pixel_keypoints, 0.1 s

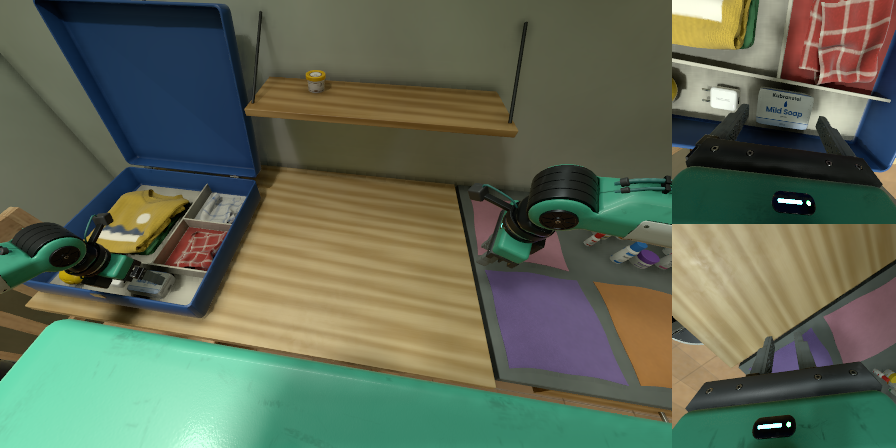R 322 62 532, 3 47 88, 51 -76 40, 30. L -497 134 625, 3 45 89, 99 11 -10, 100. Base. Head 9 52. Camera 647, 0 -62 -78

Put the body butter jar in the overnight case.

R683503501645556501651528501 L255543460 B500500500 E499500
